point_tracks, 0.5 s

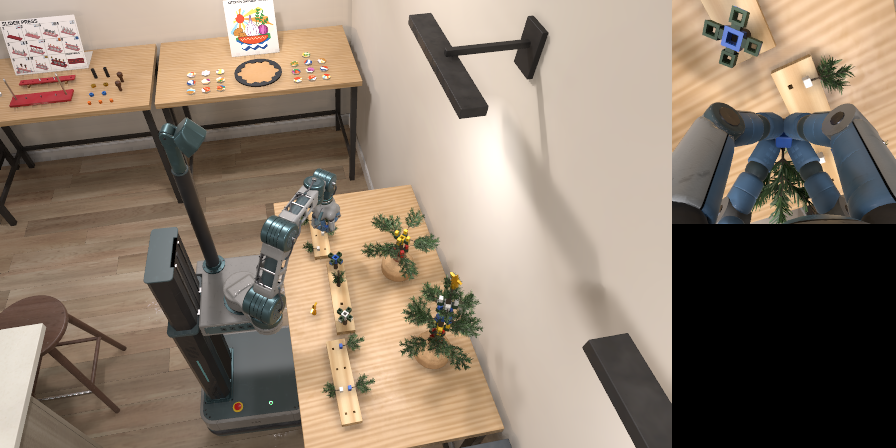R -39 10 1902, 1 63 77, -50 -67 55, 12, tips 0 -13 157, 12 0 157, 0 18 158, -18 0 158. Base. Camera 1665, -1 -63 -77
0: (324.2, 205.5, 1.809)
1: (327.0, 228.3, 1.893)
2: (323.1, 222.9, 1.910)
3: (0.000, -0.013, 0.157)
4: (0.012, 0.000, 0.157)
5: (0.000, 0.018, 0.158)
6: (-0.018, 0.000, 0.158)
base: (0.000, 0.000, 0.000)

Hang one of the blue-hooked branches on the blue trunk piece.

0: (327.4, 214.5, 1.787)
1: (330.5, 235.3, 1.877)
2: (325.7, 234.0, 1.882)
3: (-0.001, -0.007, 0.154)
4: (0.002, 0.003, 0.151)
5: (-0.004, -0.002, 0.148)
6: (0.003, 0.003, 0.146)
